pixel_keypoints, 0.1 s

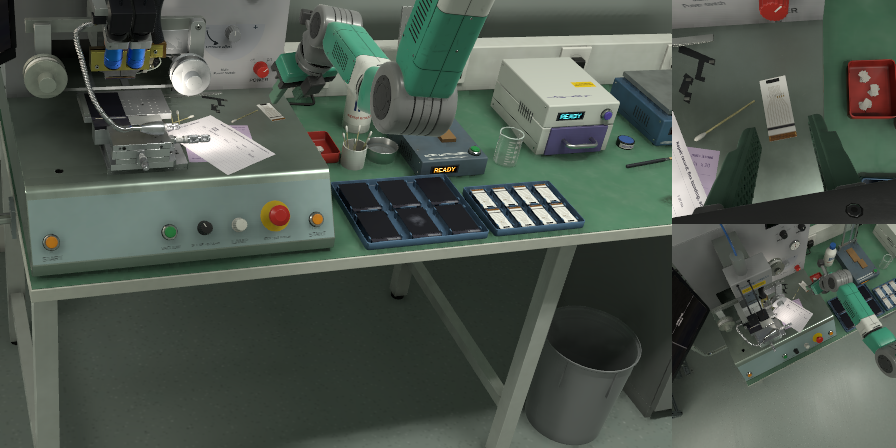R -91 -240 1923, -40 39 83, 84 -20 50, 39. Camera 951, 14 -82 -56

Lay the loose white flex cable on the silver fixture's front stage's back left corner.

R473257502434310502462304502
